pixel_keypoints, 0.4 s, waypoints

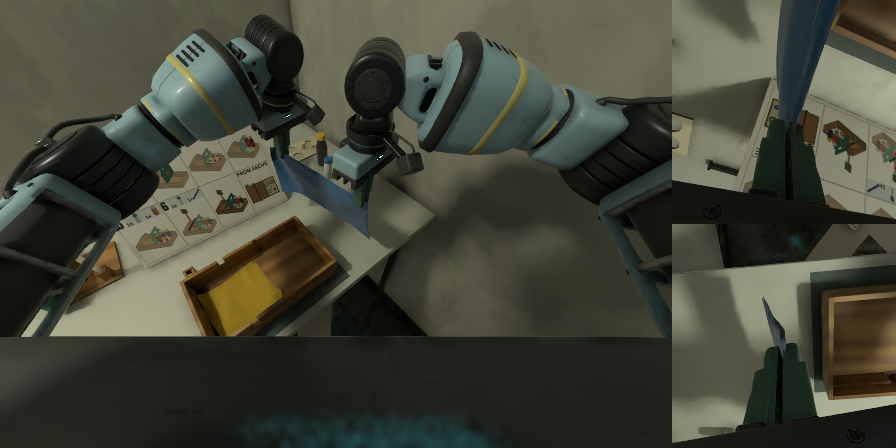R 50 -49 438, 0 62 78, -67 58 -46, 2. L -128 -173 535, -14 50 85, -67 59 -46, 2. Base. Head 0 52. Camera 539, 0 -62 -79

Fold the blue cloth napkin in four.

R532379500528458497523465503 L443319500444393503449389497 B426498599
